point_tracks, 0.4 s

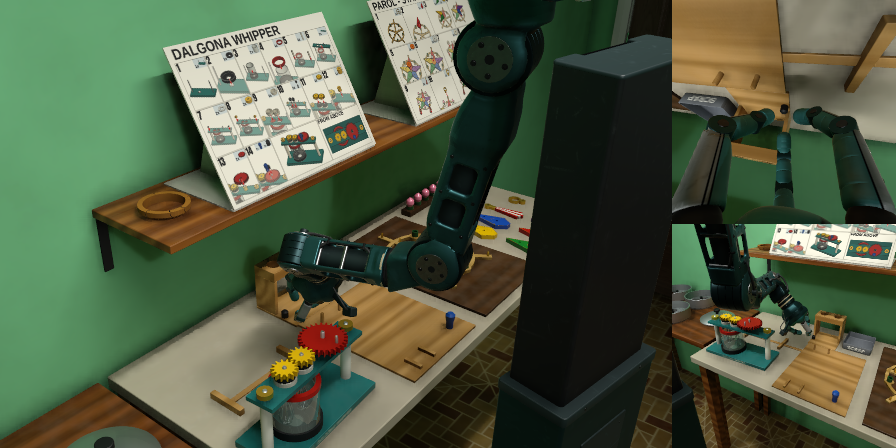R -69 166 1483, -29 51 81, -92 7 -38, 27, tips 0 -22 152, 19 11 152, -19 11 153. Base. Camera 1698, 0 -89 -45
0: (317.5, 276.7, 1.386)
1: (312.4, 301.6, 1.492)
2: (291.2, 304.1, 1.474)
3: (0.000, -0.022, 0.152)
4: (0.019, 0.011, 0.152)
5: (-0.019, 0.011, 0.153)
base: (0.000, 0.000, 0.000)

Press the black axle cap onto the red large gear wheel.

0: (309.7, 284.1, 1.402)
1: (306.7, 305.4, 1.511)
2: (285.0, 304.8, 1.498)
4: (0.019, 0.010, 0.152)
5: (-0.019, 0.010, 0.153)
